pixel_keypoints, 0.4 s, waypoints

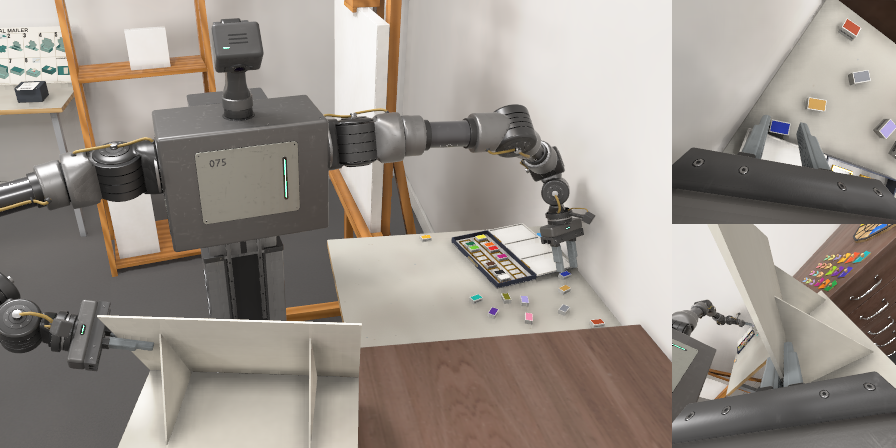R -332 208 1084, 96 17 23, -4 87 -49, 3. L 630 113 1680, 20 97 14, -88 24 -41, 38. Base. Camera 1798, 0 -86 -51

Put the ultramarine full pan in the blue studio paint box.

R241661501313666499311680501 L721508508719575508735566508 B500500500
